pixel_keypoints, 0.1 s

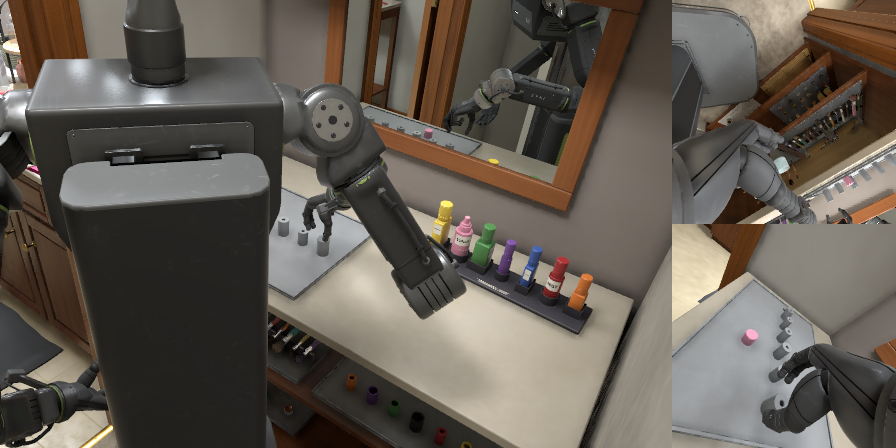R -40 16 1248, -7 82 56, -61 -48 63, 41, tips 13 12 104, 19 66 105, 6 66 105, -9 34 56, -18 33 50. L -390 253 1017, 54 -61 58, -15 -75 -65, 81, tips 13 10 103, 18 -89 104, 3 -90 105, -11 -90 102, -24 -88 86. Base. Camera 1621, 8 -83 -56

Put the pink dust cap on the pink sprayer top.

R452437512458514515442498507t500500500i500500500m500499500r500500500l500500500 L234785500t500500500i500500500 B500500500
